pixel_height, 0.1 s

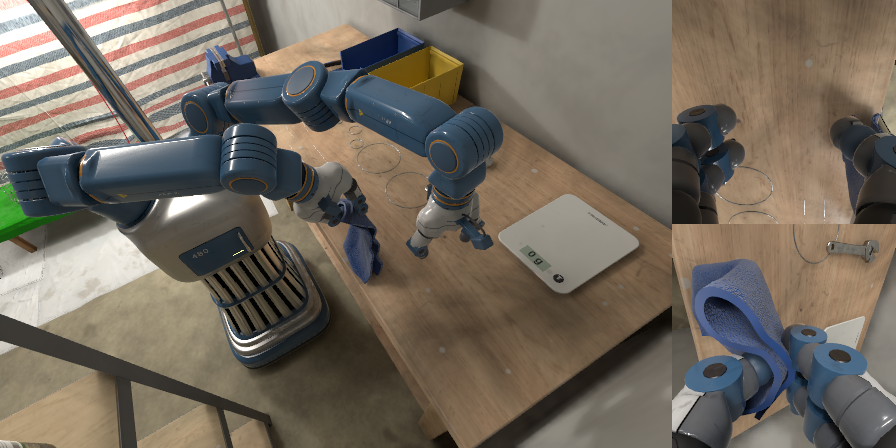R -38 442 369, 51 81 27, 72 -58 38, 0, tips 0 -12 116, 16 8 119, -16 8 119. L 121 506 325, 0 100 0, -88 0 -47, 62, tips 0 43 116, 15 -41 118, -15 -41 118. Camera 642, -12 80 59, 99 14 0

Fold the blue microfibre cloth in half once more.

R359207183503500495500t500512492i500490494m500491495 L441237136500500500508t500504500i500496500m500496500
